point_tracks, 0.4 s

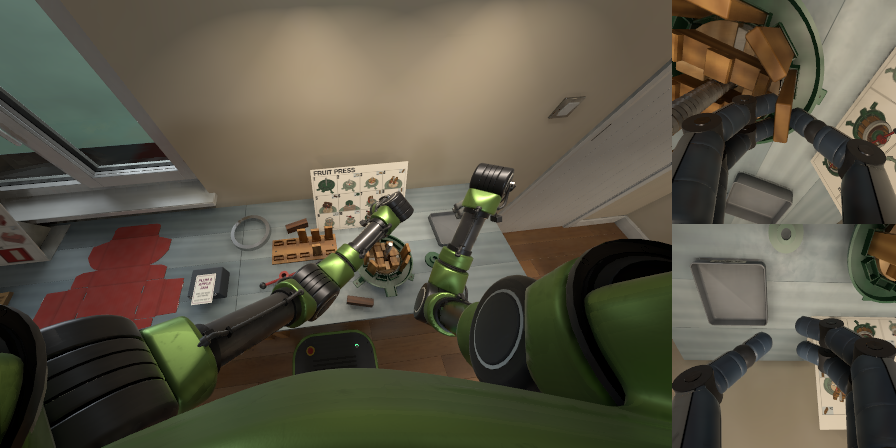R 439 -41 766, -4 36 93, -97 21 -12, 19, tips 0 -18 145, 12 18 147, -12 18 147. L 164 34 886, 6 59 80, -41 -72 56, 6, tips 0 11 144, 12 -12 146, -12 -12 146. Base. Head -6 59. Camera 950, 0 -51 -86
0: (487.1, 194.0, 0.655)
1: (468.6, 209.8, 0.769)
2: (458.3, 212.1, 0.764)
3: (0.000, -0.018, 0.145)
4: (0.012, 0.018, 0.147)
5: (-0.012, 0.018, 0.147)
10: (379.7, 212.3, 0.790)
11: (374.9, 229.1, 0.893)
12: (378.3, 233.9, 0.879)
13: (0.000, 0.011, 0.144)
14: (0.012, -0.012, 0.146)
15: (-0.012, -0.012, 0.146)
base: (0.000, 0.000, 0.000)
head: (-0.101, 1.029)

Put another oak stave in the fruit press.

0: (487.1, 194.0, 0.655)
1: (468.6, 209.8, 0.769)
2: (458.2, 212.1, 0.764)
3: (0.000, -0.019, 0.145)
10: (379.3, 213.6, 0.797)
11: (374.9, 230.5, 0.899)
12: (377.5, 234.3, 0.888)
13: (0.000, -0.005, 0.137)
14: (0.012, 0.006, 0.138)
15: (-0.012, 0.006, 0.138)
